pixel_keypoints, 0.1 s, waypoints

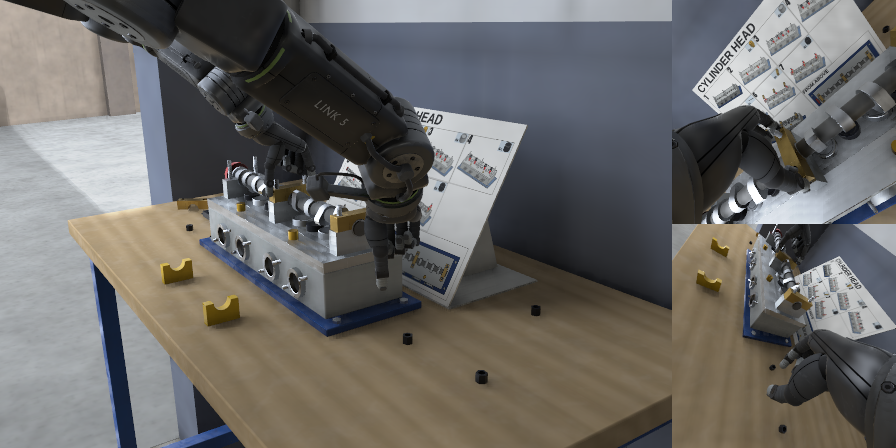R 55 59 820, 4 95 30, 5 -30 95, 16, tips 13 19 105, 13 60 105, 5 36 63, -8 33 56, -18 33 50. L -77 -64 1168, 3 95 31, -85 19 -49, 48, tips 13 1 105, 12 -81 106, 6 -38 53, -8 -36 47, -18 -35 43. Base. Camera 442, -3 -95 -30

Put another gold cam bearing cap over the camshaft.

R543428500545581503545567498t500500500i500500500m500500499r500500499l500500500 L451338501436448499474438502t500501500i500499500m500501500r500500500l500500500 B500500500
